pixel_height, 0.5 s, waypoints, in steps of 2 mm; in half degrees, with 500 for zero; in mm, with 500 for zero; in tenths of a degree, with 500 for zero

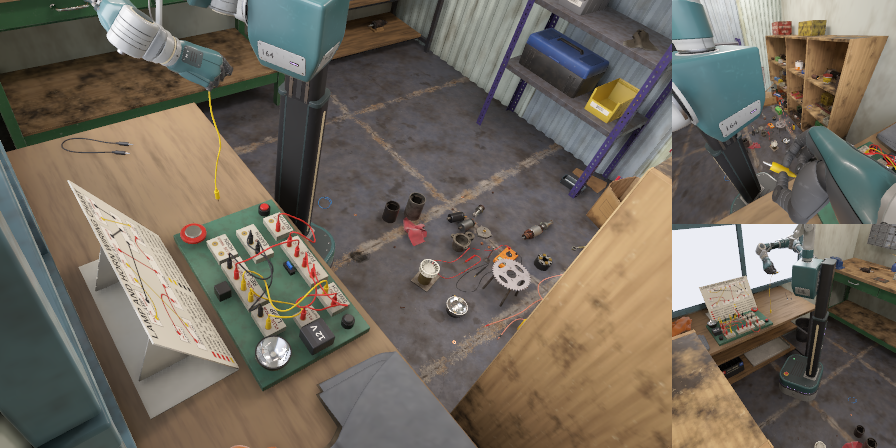R -190 640 993, 8 79 61, 99 0 -13, 1, tips 18 35 106, 19 56 108, 7 45 64, -10 42 57, -22 42 51. Base. Camera 1791, 10 74 67, 99 -14 0

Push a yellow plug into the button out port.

R212073575501499500499t500503499i501495497m500500500r500500500l500500500 B500500500
